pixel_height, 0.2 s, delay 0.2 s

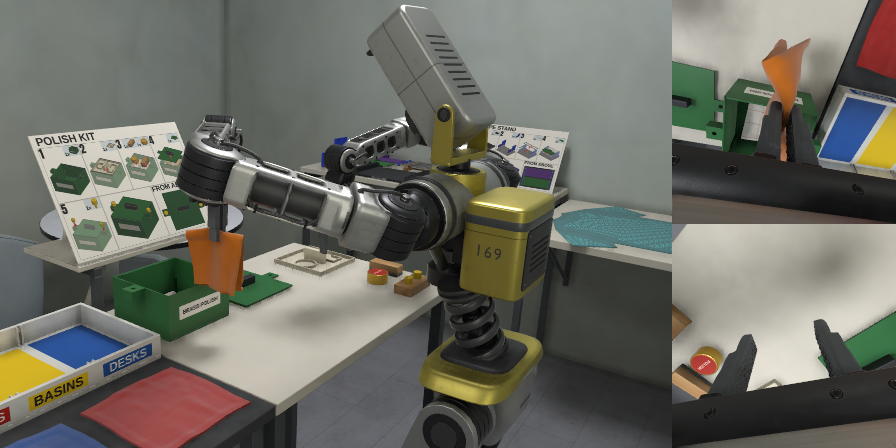R 21 462 1435, 0 100 0, -86 0 -51, 60. L -223 383 1239, -2 100 1, -56 -1 -83, 7. Base. Camera 610, 1 27 96, 100 -4 0

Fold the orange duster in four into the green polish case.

R336246148 L207229233501500501499
